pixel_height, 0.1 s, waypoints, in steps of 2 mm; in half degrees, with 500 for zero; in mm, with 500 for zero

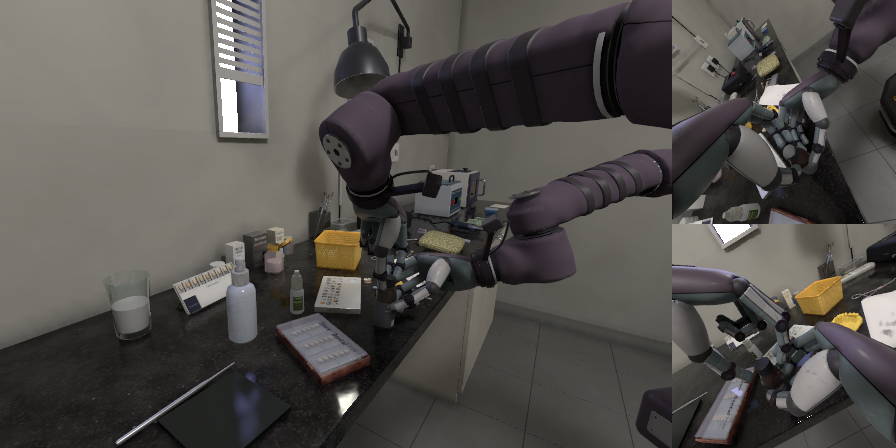R 92 251 514, -82 46 -34, -38 0 93, 26, tips 15 16 140, 21 57 141, 4 56 141, -12 48 135, -27 52 121. L 87 211 508, 0 100 0, -43 0 -90, 36, tips 15 -16 140, 24 -68 141, 6 -68 140, -9 -33 70, -22 -32 62. Camera 1055, 0 23 97, 100 -2 0

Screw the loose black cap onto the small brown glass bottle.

R391295404499501500498t501499500i499501500m499501500r500500500l500501500 L384257438500500500501t499501500i500500500m500499500r500500500l500500500
